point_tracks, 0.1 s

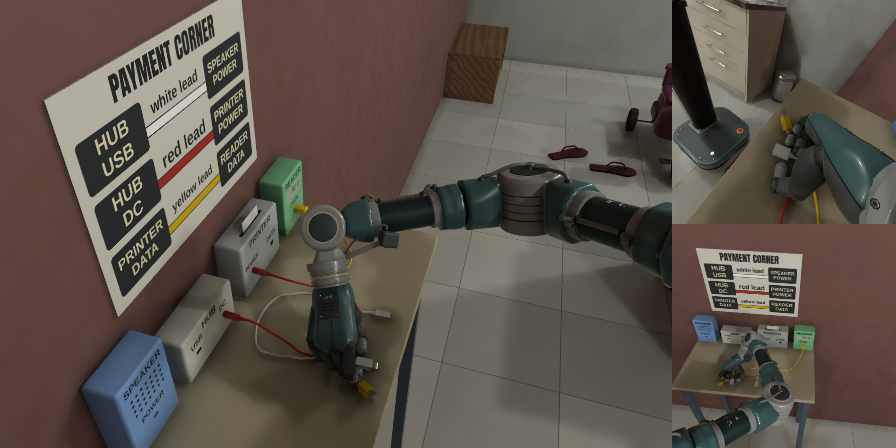R 39 220 870, 33 79 52, -18 60 -78, 17, tips 17 24 107, 17 69 108, 6 43 74, -10 40 66, -21 39 60. Base. Camera 702, 0 -79 -61
0: (334.4, 310.2, 0.808)
1: (361.9, 355.3, 0.885)
2: (358.5, 374.0, 0.856)
3: (0.017, 0.024, 0.107)
4: (0.017, 0.069, 0.108)
5: (0.006, 0.043, 0.074)
6: (-0.010, 0.040, 0.066)
7: (-0.021, 0.039, 0.060)
base: (0.000, 0.000, 0.000)

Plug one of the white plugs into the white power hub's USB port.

0: (334.2, 310.7, 0.808)
1: (361.7, 355.7, 0.885)
2: (358.3, 374.4, 0.856)
4: (0.016, 0.069, 0.107)
5: (0.006, 0.044, 0.074)
6: (-0.010, 0.041, 0.066)
